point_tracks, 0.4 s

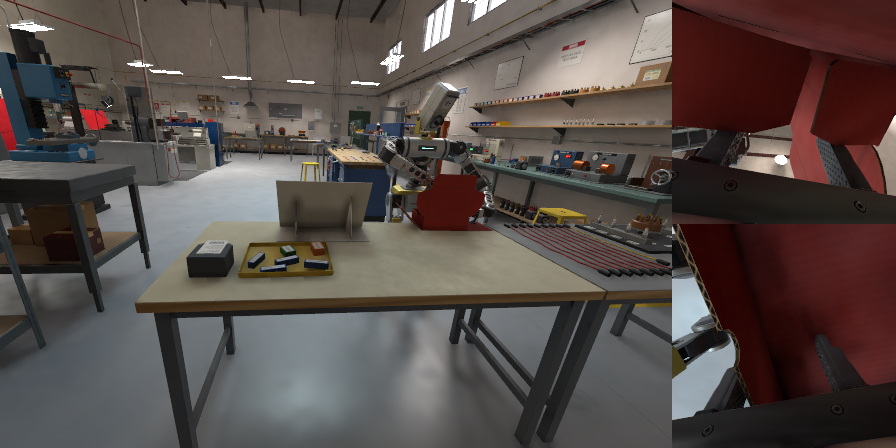R 519 -33 1603, -4 95 31, 10 31 -94, 63. L 671 -68 1540, -96 4 -27, 27 32 -91, 72. Base. Camera 485, 5 -95 -32
0: (428.6, 196.8, 1.566)
1: (422.7, 215.2, 1.643)
2: (428.6, 219.5, 1.564)
10: (475.0, 210.2, 1.572)
11: (462.6, 213.1, 1.498)
12: (451.6, 208.4, 1.582)
base: (0.000, 0.000, 0.000)

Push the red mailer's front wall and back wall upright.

0: (427.1, 180.8, 1.539)
1: (421.9, 200.5, 1.614)
2: (426.9, 203.9, 1.534)
10: (475.0, 210.8, 1.574)
11: (462.7, 214.0, 1.500)
12: (451.6, 209.2, 1.584)
